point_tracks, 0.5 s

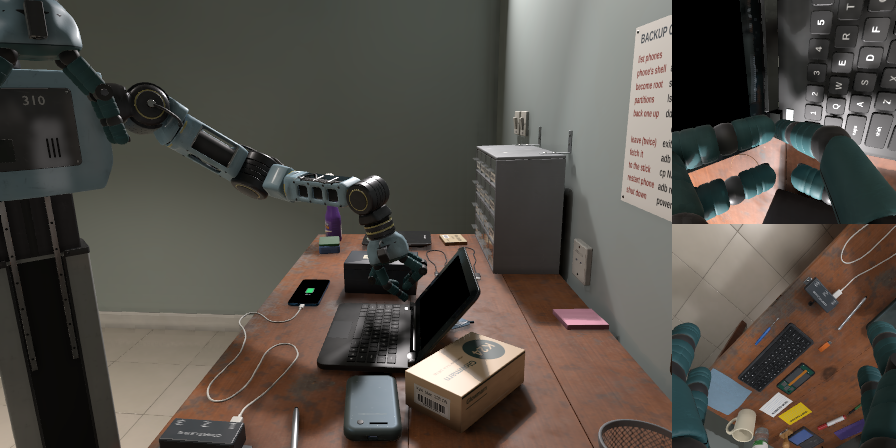R -303 -94 505, 4 97 22, 81 -16 56, 112, tips 19 -66 131, 19 66 131, -19 66 131, -19 -66 131. L 141 146 987, 35 92 16, -92 31 24, 0, tips 1 0 132, 19 -13 105, -19 -13 106, -19 13 106. Camera 416, -4 -97 -22
0: (28.9, 13.5, 0.478)
1: (-26.8, 138.4, 0.468)
2: (116.2, 131.1, 0.542)
3: (0.019, -0.066, 0.131)
4: (0.019, 0.066, 0.131)
5: (-0.019, 0.066, 0.131)
6: (-0.019, -0.066, 0.131)
10: (383.5, 240.1, 0.968)
11: (398.0, 294.4, 0.990)
12: (407.2, 291.8, 0.985)
13: (0.001, 0.000, 0.132)
14: (0.019, -0.013, 0.105)
15: (-0.019, -0.013, 0.106)
16: (-0.019, 0.013, 0.106)

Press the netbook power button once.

0: (28.7, 13.4, 0.478)
1: (-26.9, 138.4, 0.468)
2: (116.1, 131.0, 0.541)
10: (384.5, 244.7, 0.972)
11: (399.0, 298.7, 0.993)
12: (408.1, 296.1, 0.988)
13: (0.001, -0.001, 0.132)
14: (0.019, -0.013, 0.106)
15: (-0.019, -0.013, 0.105)
